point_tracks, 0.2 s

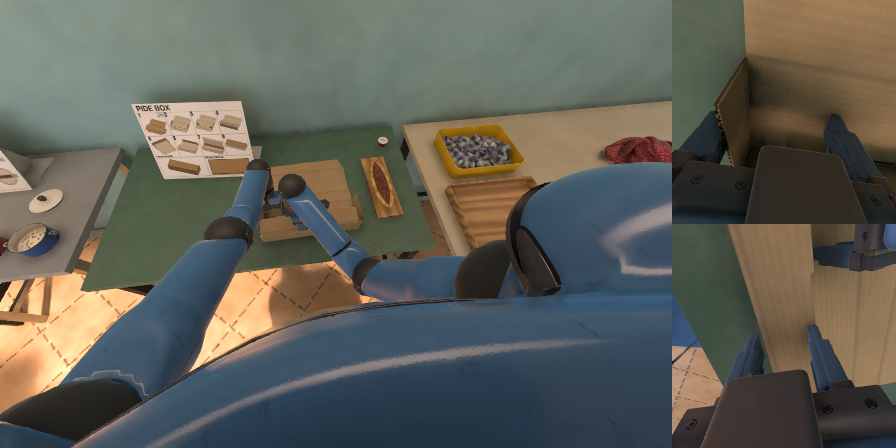R -124 -12 821, -1 39 92, -15 -91 39, 48. L -254 -18 900, 1 71 70, 99 -10 8, 93. Base. Camera 800, 0 -48 -88
0: (296.5, 204.3, 0.710)
1: (302.1, 228.2, 0.807)
2: (300.3, 211.5, 0.834)
10: (264.8, 194.5, 0.816)
11: (286.0, 217.1, 0.905)
12: (257.3, 219.9, 0.895)
base: (0.000, 0.000, 0.000)

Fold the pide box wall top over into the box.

0: (296.8, 204.0, 0.720)
1: (302.3, 229.3, 0.813)
2: (300.6, 212.1, 0.843)
10: (267.1, 198.2, 0.828)
11: (286.7, 221.0, 0.916)
12: (258.0, 223.1, 0.903)
